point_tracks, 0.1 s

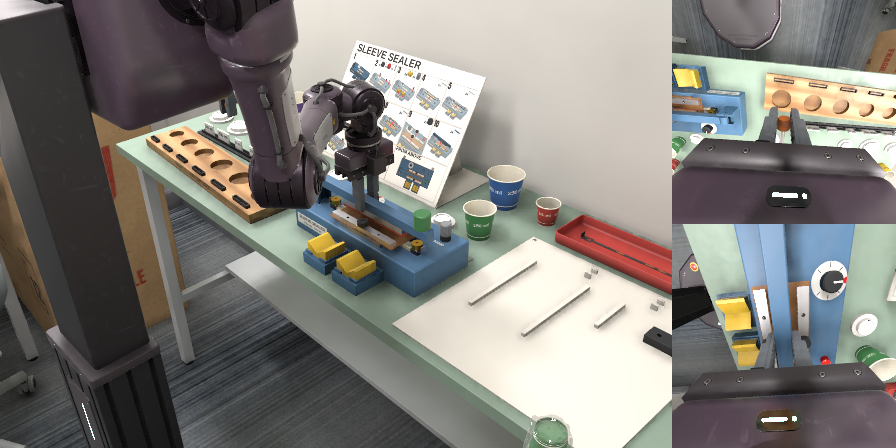R 59 -43 1349, 6 85 52, 77 -37 52, 22. L -225 -240 1434, 6 85 52, -64 -37 68, 17. Base. Camera 779, -6 -85 -52
0: (362.9, 145.2, 1.287)
1: (357.2, 204.7, 1.338)
2: (373.2, 197.3, 1.360)
10: (219.0, 51.4, 1.372)
11: (222.7, 105.7, 1.447)
12: (232.0, 110.2, 1.422)
base: (0.000, 0.000, 0.000)

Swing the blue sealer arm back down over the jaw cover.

0: (362.7, 145.5, 1.288)
1: (361.3, 203.0, 1.345)
2: (369.0, 199.4, 1.355)
10: (219.0, 51.3, 1.372)
11: (224.8, 106.7, 1.441)
12: (229.9, 109.1, 1.428)
